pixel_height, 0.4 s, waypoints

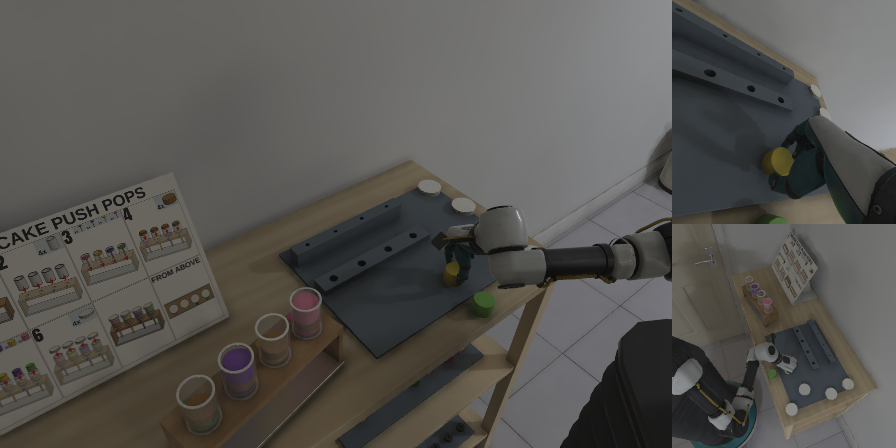R 251 763 754, 1 100 0, -19 0 98, 26, tips 15 18 124, 15 75 125, 6 44 75, -10 40 66, -21 39 60. Base. Camera 803, 0 65 76, 100 -1 0

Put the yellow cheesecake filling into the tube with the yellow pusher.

R454267041500500500484t500505500i500495500m500500498r500501499l500500499 B500500500
